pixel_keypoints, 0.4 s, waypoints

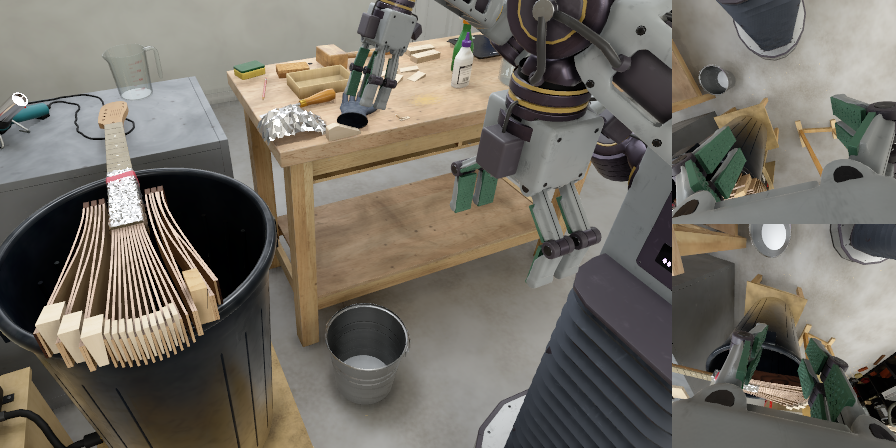R 57 -243 908, -29 86 42, 40 51 -76, 52. L 175 15 502, 1 78 63, 39 57 -72, 112. Camera 1572, 0 -78 -63

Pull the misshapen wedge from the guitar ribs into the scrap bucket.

R531260484494345472511365468 L696365502
